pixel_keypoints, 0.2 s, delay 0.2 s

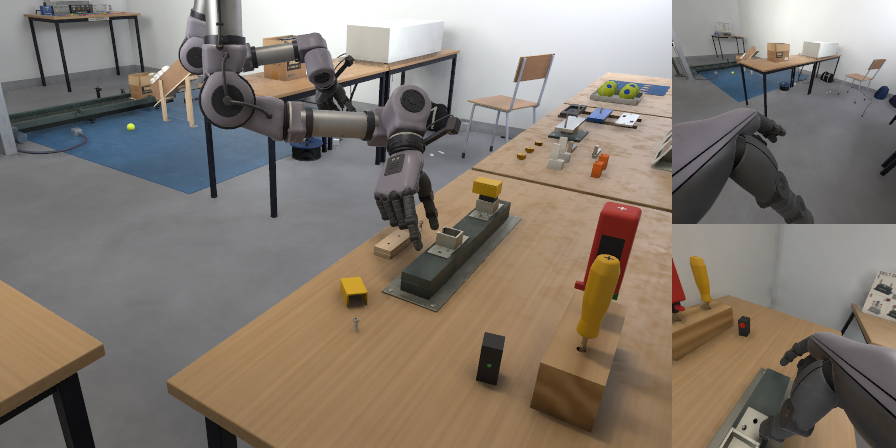R 145 14 881, 32 93 19, -52 34 -78, 53, tips 15 1 125, 25 94 126, 5 43 74, -11 40 66, -27 38 59. L 33 -343 1601, 56 63 55, 41 36 -84, 96, tips 15 12 123, 26 -105 124, 5 -106 125, -16 -106 122, -40 -102 103. Base. Camera 475, 2 -90 -43

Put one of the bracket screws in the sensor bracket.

R552440421564540435553559450t500516484i498484484m500500500r500500500l500500500 L488284500518335500502325500 B500500500
